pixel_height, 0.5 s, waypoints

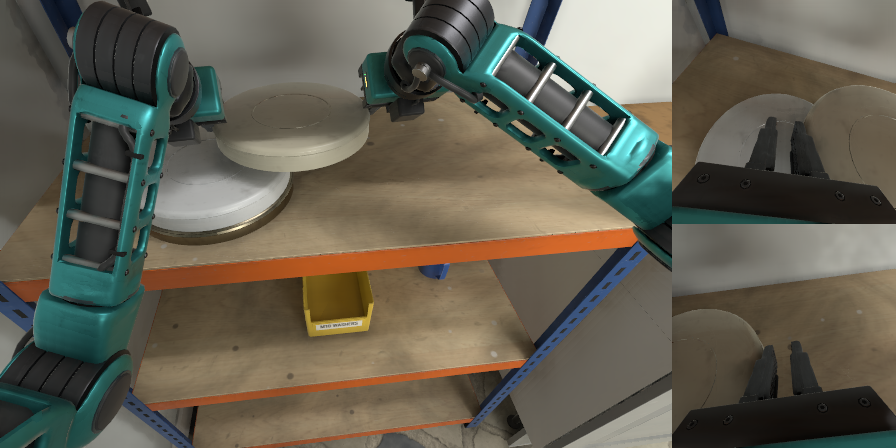R 66 229 485, -15 65 75, 98 -1 20, 20. L -190 228 429, -18 64 75, 97 1 23, 21. Camera 332, 0 70 71, 100 0 0

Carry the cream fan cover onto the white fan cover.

R349103105501492501503 L168125106501495499503
